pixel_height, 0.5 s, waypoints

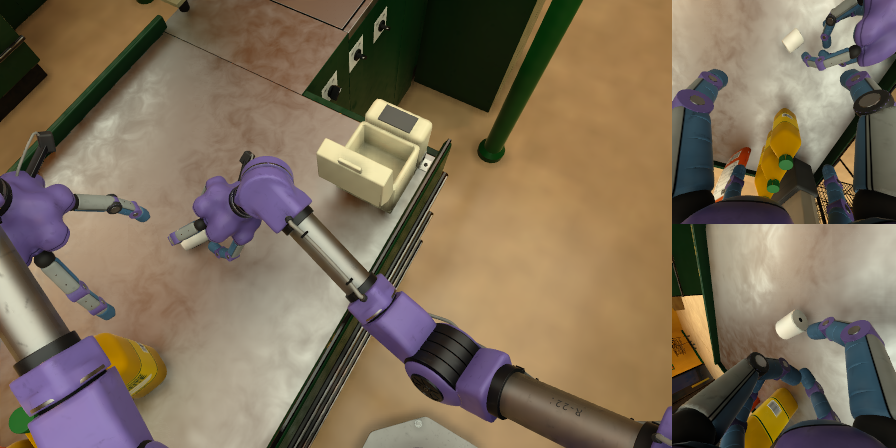R -309 862 365, -64 77 8, 43 44 -79, 7, tips 0 18 153, 57 0 179, 0 45 179, -57 0 179. L -425 644 231, 0 100 0, 82 0 58, 195, tips 0 110 179, 110 0 179, 0 -110 179, -110 0 179. Camera 990, -4 92 39, 100 4 0

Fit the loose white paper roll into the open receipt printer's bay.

R198228096506501492499t500501498i500500500m500500500r500500500 L075252346
